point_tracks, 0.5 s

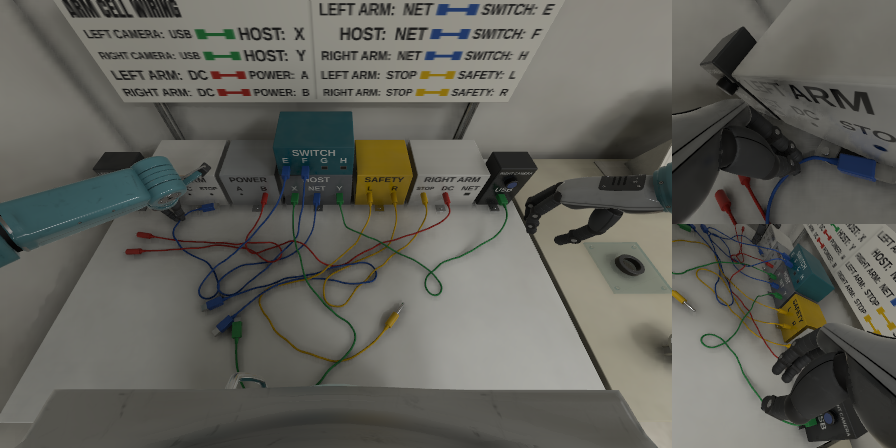R 359 12 447, 0 57 82, -77 -53 36, 28, tips 16 25 124, 24 68 125, 7 69 125. L -394 -22 662, 2 52 85, 90 36 -24, 0, tips 15 -41 126, 25 -49 125, 6 -50 126. Base. Head 0 55. Camera 547, 0 -57 -82
0: (608.2, 180.2, 0.348)
1: (562.9, 237.8, 0.438)
2: (532.9, 222.6, 0.455)
3: (0.016, 0.025, 0.124)
4: (0.024, 0.068, 0.125)
5: (0.007, 0.069, 0.125)
10: (147.6, 182.9, 0.560)
11: (180.4, 215.7, 0.660)
12: (174.4, 212.9, 0.665)
13: (0.015, -0.041, 0.126)
14: (0.025, -0.049, 0.125)
15: (0.006, -0.050, 0.126)
base: (0.000, 0.000, 0.000)
head: (0.001, 0.965)

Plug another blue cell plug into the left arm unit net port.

0: (608.1, 179.9, 0.348)
1: (562.7, 237.5, 0.438)
2: (533.0, 222.5, 0.455)
3: (0.016, 0.026, 0.124)
10: (149.7, 188.8, 0.553)
11: (182.5, 220.6, 0.653)
12: (175.4, 218.9, 0.656)
13: (0.016, -0.058, 0.120)
14: (0.021, -0.042, 0.122)
15: (0.005, -0.044, 0.122)
